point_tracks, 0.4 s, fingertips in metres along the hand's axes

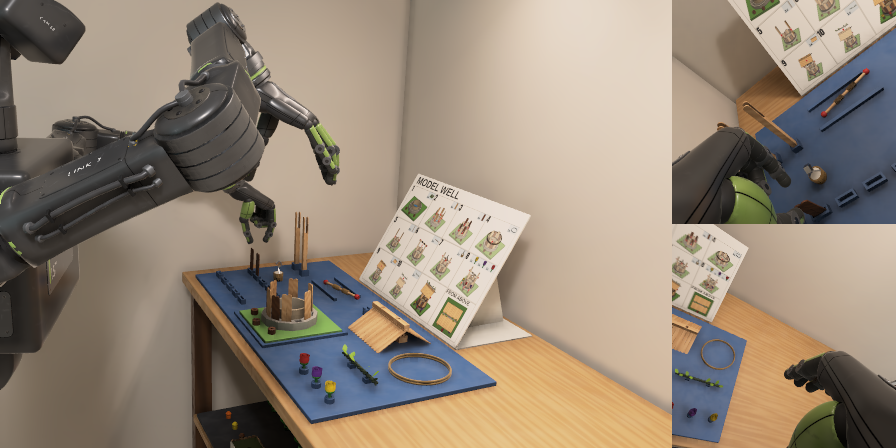R -69 -74 1052, -4 96 26, 99 0 16, 96, tips 15 -12 123, 21 106 124, 4 106 125, -13 107 122, -28 104 102. L -184 32 1693, -4 97 26, -90 8 -44, 12, tips 15 -28 124, 15 -66 125, 7 -43 74, -10 -40 66, -21 -39 59. Base. Camera 601, 4 -96 -26
0: (290.2, 90.3, 1.021)
1: (248.3, 172.4, 1.043)
2: (327.0, 173.4, 1.061)
3 thumb: (0.015, -0.012, 0.123)
4 index: (0.021, 0.106, 0.124)
5 middle: (0.004, 0.106, 0.125)
6 ring: (-0.013, 0.107, 0.122)
7 little: (-0.028, 0.104, 0.102)
10: (257.8, 186.9, 1.662)
11: (250.8, 237.1, 1.686)
12: (263.5, 235.9, 1.700)
13 thumb: (0.015, -0.028, 0.124)
14 index: (0.015, -0.066, 0.125)
15 middle: (0.007, -0.043, 0.074)
16 ring: (-0.010, -0.040, 0.066)
17 little: (-0.021, -0.039, 0.059)
base: (0.000, 0.000, 0.000)

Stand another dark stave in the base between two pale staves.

0: (290.3, 90.4, 1.021)
1: (248.4, 172.5, 1.043)
2: (327.1, 173.5, 1.061)
10: (257.4, 201.4, 1.681)
11: (250.5, 250.8, 1.705)
12: (263.2, 249.6, 1.719)
13 thumb: (0.015, -0.028, 0.125)
15 middle: (0.007, -0.044, 0.073)
17 little: (-0.021, -0.039, 0.060)
